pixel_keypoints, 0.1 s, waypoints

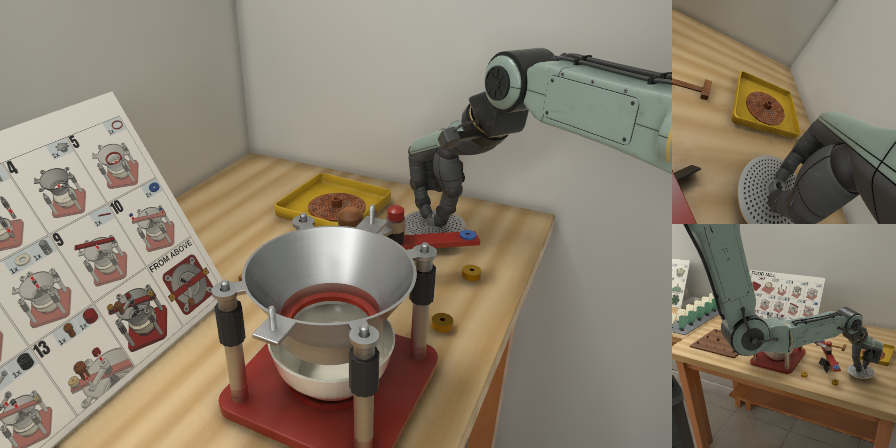R 149 -19 899, 2 87 50, -49 -42 76, 3, tips 19 39 148, 22 70 150, 8 53 77, -14 50 69. Base. Camera 482, -2 -87 -50

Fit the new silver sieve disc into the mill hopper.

R604319470601440474594433470t502510497i501491497m500501499r500501499 B500500500
